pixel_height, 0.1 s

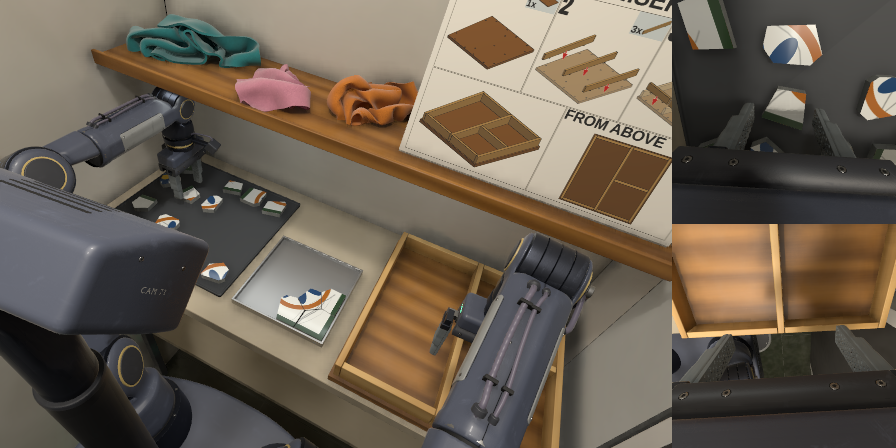R 274 544 278, 0 100 0, 91 0 -41, 110. L -295 676 779, 0 100 0, -40 0 -92, 63. Base. Camera 717, 8 70 71, 99 -12 0

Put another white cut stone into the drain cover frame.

R474362173500500500500 L185183040501496501500
